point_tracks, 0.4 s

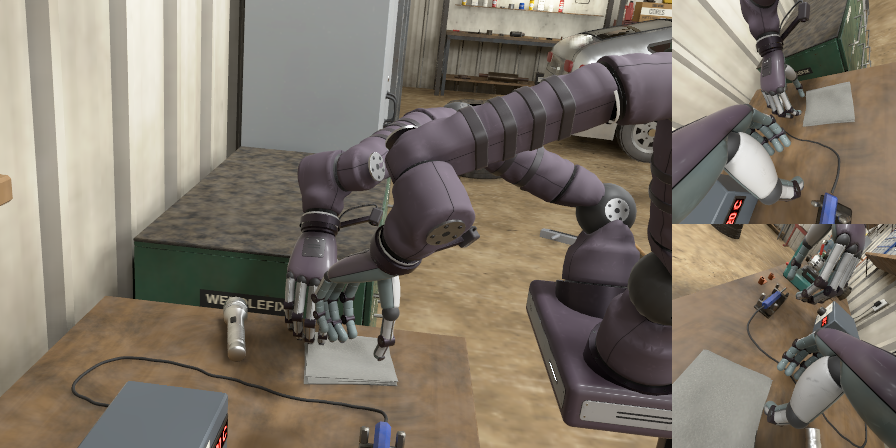R -26 166 1131, -7 94 32, -7 32 -95, 48, tips 15 10 139, 21 74 140, 4 74 140, -13 74 136, -27 77 121. L 38 156 946, -7 94 32, 62 30 -73, 47, tips 15 -11 139, 21 -73 140, 4 -74 140, -12 -75 136, -27 -77 121. Camera 1482, 7 -94 -32
0: (323.9, 256.7, 1.092)
1: (320.6, 316.6, 1.163)
2: (316.9, 336.1, 1.099)
3: (0.015, 0.010, 0.139)
4: (0.021, 0.074, 0.140)
5: (0.004, 0.074, 0.140)
6: (-0.013, 0.074, 0.136)
7: (-0.027, 0.077, 0.121)
10: (371.1, 256.2, 0.907)
11: (379.7, 349.9, 0.921)
12: (347.2, 329.0, 0.970)
13: (0.015, -0.011, 0.139)
14: (0.021, -0.073, 0.140)
15: (0.004, -0.074, 0.140)
16: (-0.012, -0.075, 0.136)
17: (-0.027, -0.077, 0.121)

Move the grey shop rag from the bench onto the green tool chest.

0: (327.9, 268.5, 1.095)
1: (323.1, 327.4, 1.166)
2: (322.2, 347.8, 1.101)
10: (371.2, 256.2, 0.907)
11: (379.8, 350.0, 0.921)
12: (347.3, 329.1, 0.970)
15: (0.004, -0.073, 0.141)
16: (-0.012, -0.074, 0.136)
17: (-0.027, -0.076, 0.121)
